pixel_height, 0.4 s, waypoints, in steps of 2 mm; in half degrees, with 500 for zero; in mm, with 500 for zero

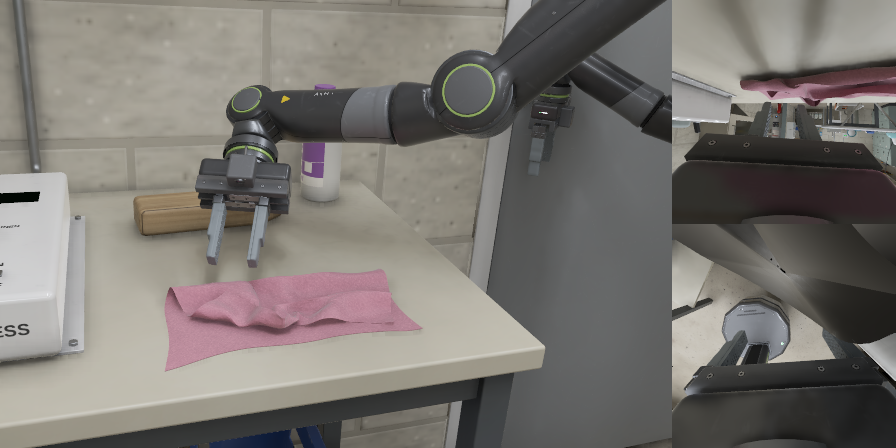R 418 352 1282, 0 100 0, 45 0 90, 110. L -101 331 729, -4 60 -80, 100 -1 -6, 36. Camera 1207, 2 37 93, 100 -6 0

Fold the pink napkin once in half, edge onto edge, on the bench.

R539161427500500500500 L226289421507489500500
